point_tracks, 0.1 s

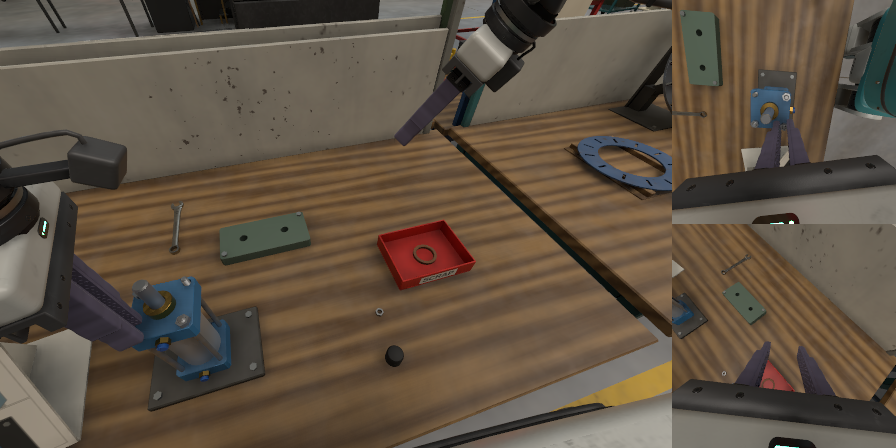R 126 -159 459, -42 38 83, 55 -62 56, 50. L -228 114 300, 0 67 74, 49 64 -59, 12. Base. Camera 493, 0 -67 -74
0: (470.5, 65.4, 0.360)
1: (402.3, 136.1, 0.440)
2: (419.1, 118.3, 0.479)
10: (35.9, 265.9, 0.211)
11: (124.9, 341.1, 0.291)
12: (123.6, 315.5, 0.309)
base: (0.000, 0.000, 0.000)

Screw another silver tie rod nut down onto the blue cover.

0: (470.6, 65.5, 0.360)
1: (402.4, 136.1, 0.440)
2: (419.2, 118.3, 0.479)
10: (35.7, 265.6, 0.211)
11: (121.1, 336.8, 0.293)
12: (126.7, 318.8, 0.307)
